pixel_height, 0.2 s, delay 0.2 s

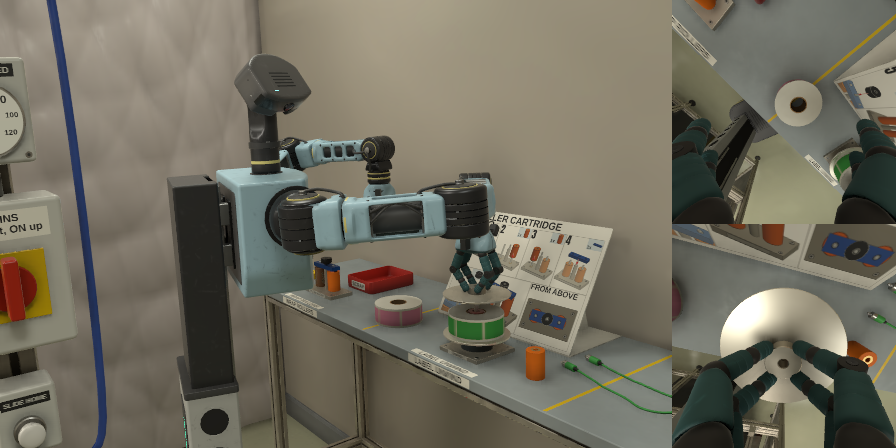R 292 426 1441, 0 100 0, 74 0 -68, 19, tips 19 -18 129, 19 16 129, -19 14 129, -19 -16 129. L 100 352 1703, 0 100 0, 99 0 -15, 112, tips 19 79 123, 19 -79 123, -19 -79 123, -19 79 123. Base. Camera 583, -1 18 98, 100 5 0

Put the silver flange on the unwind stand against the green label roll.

R475284155501500500485t498514495i503473485m503481491r503524487 L380233231t500500500i500500499m500499500r500501500
